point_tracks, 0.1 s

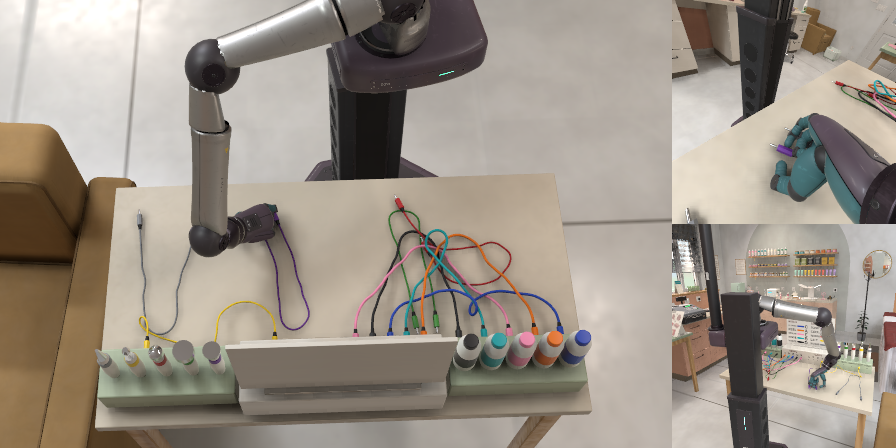R -185 -7 1992, -15 11 98, 90 -39 18, 12, tips 18 28 106, 18 67 108, 6 44 74, -10 40 66, -21 39 60. Base. Camera 2581, -1 -44 -90
0: (254.9, 213.2, 1.874)
1: (245.1, 222.6, 1.989)
2: (258.5, 217.0, 1.995)
3: (0.018, 0.028, 0.106)
4: (0.018, 0.067, 0.108)
5: (0.006, 0.044, 0.074)
6: (-0.010, 0.040, 0.066)
7: (-0.021, 0.039, 0.060)
base: (0.000, 0.000, 0.000)

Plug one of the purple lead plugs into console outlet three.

0: (251.4, 216.7, 1.875)
1: (241.8, 225.9, 1.990)
2: (255.1, 220.2, 1.996)
4: (0.017, 0.067, 0.108)
5: (0.006, 0.044, 0.075)
7: (-0.021, 0.039, 0.059)
